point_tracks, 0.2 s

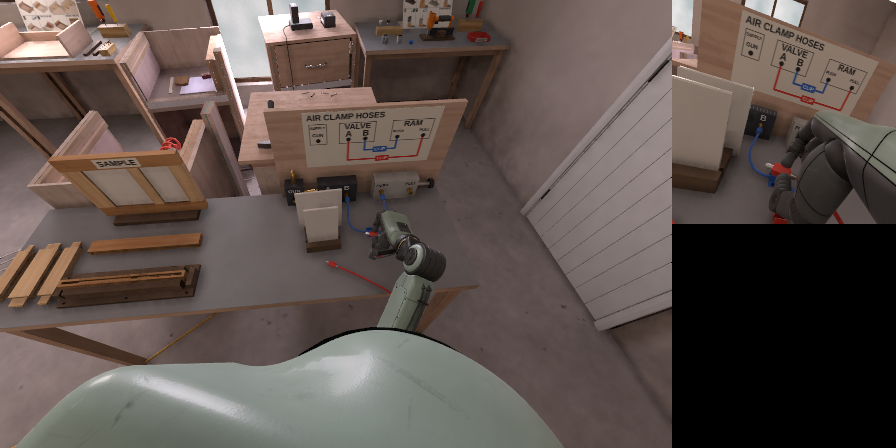R 120 35 827, -30 30 90, 13 -93 35, 2, tips 23 40 127, 25 69 131, 8 54 75, -14 52 67. Base. Head 28 53. Camera 1601, 0 -60 -80
0: (393.2, 222.5, 0.718)
1: (373.4, 237.6, 0.823)
2: (374.0, 230.8, 0.830)
3: (0.023, 0.040, 0.127)
4: (0.025, 0.069, 0.131)
5: (0.008, 0.054, 0.075)
6: (-0.014, 0.052, 0.067)
base: (0.000, 0.000, 0.000)
head: (0.495, 0.930)

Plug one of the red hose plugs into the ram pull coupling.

0: (402.5, 218.0, 0.728)
1: (384.0, 232.7, 0.836)
2: (385.8, 227.1, 0.843)
3: (0.026, 0.061, 0.117)
4: (0.029, 0.050, 0.119)
